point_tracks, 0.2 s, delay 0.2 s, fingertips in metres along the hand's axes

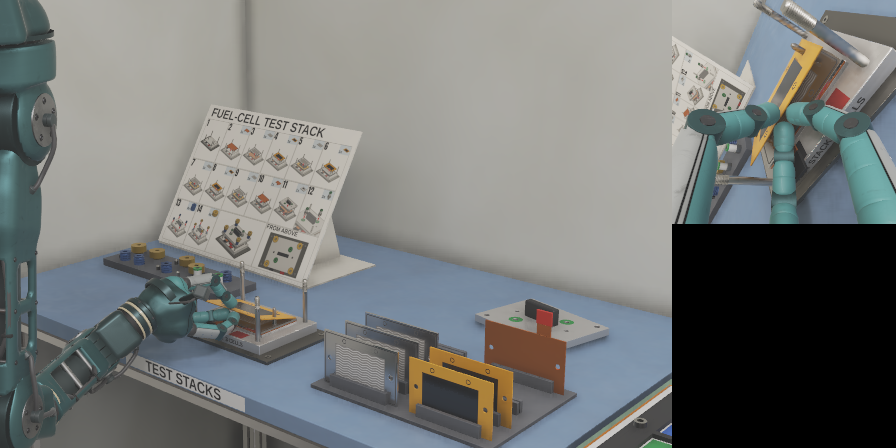R -168 136 1693, 70 8 71, -20 98 8, 7, tips 0 -13 151, 10 6 152, -10 6 152. Base. Camera 641, 0 -96 -27
0: (163.3, 308.6, 1.608)
1: (228.0, 302.2, 1.692)
2: (224.6, 319.4, 1.694)
3 thumb: (0.000, -0.013, 0.151)
4 index: (0.010, 0.006, 0.152)
5 middle: (-0.010, 0.006, 0.152)
base: (0.000, 0.000, 0.000)

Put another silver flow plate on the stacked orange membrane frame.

0: (169.2, 280.8, 1.601)
1: (232.7, 270.7, 1.688)
2: (228.4, 295.8, 1.690)
3 thumb: (0.000, -0.018, 0.152)
4 index: (0.016, 0.009, 0.152)
5 middle: (-0.015, 0.009, 0.152)
